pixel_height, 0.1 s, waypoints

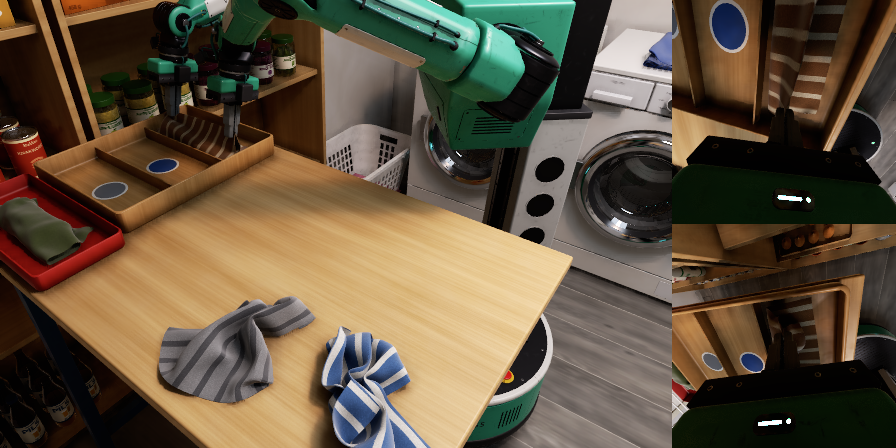R -403 478 1153, -16 97 -17, 59 23 77, 3. L -241 480 1036, -16 97 -18, 59 23 77, 2. Base. Camera 551, 0 58 81, 100 1 0

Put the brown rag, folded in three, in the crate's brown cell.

R177112059490500509503 L236132058490500508498 B500500499
